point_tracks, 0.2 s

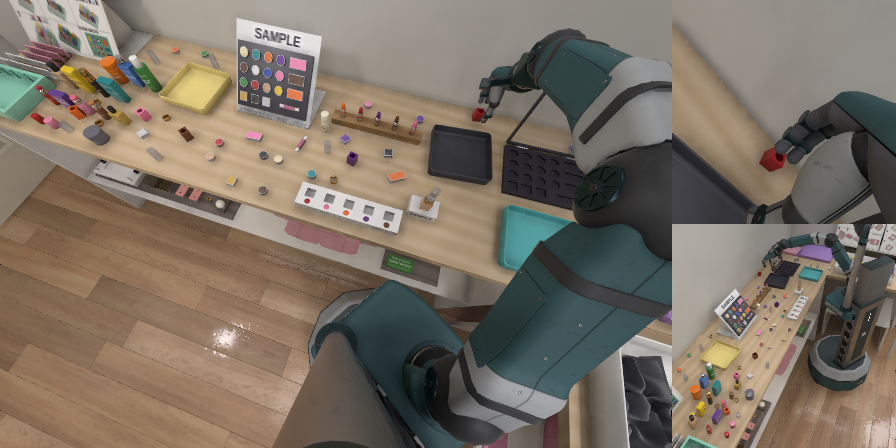R 403 -314 640, 8 38 92, 20 -91 36, 54, tips 15 12 124, 21 81 126, 4 81 125. Base. Head 52 69. Camera 606, 0 -36 -93
0: (510.5, 62.1, 0.529)
1: (484.2, 117.1, 0.626)
2: (483.6, 96.9, 0.653)
3: (0.015, 0.012, 0.124)
4: (0.021, 0.081, 0.126)
5: (0.004, 0.081, 0.125)
base: (0.000, 0.000, 0.000)
head: (0.900, 1.200)

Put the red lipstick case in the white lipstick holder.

0: (507.4, 65.2, 0.559)
1: (485.6, 116.0, 0.657)
2: (484.0, 98.4, 0.680)
3: (0.015, 0.014, 0.124)
4: (0.021, 0.079, 0.126)
5: (0.004, 0.080, 0.125)
